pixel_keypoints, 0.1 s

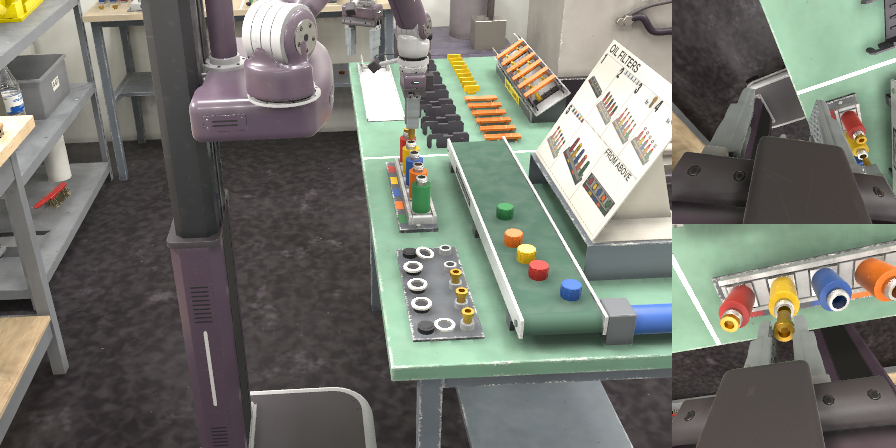R 177 -240 1825, 2 89 46, 3 46 -89, 21. L 70 -447 2029, 4 88 48, 86 22 -46, 57. Base. Camera 1683, -4 -88 -47

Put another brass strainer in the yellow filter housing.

R575284505573355500574360510 L525173500 B500500500
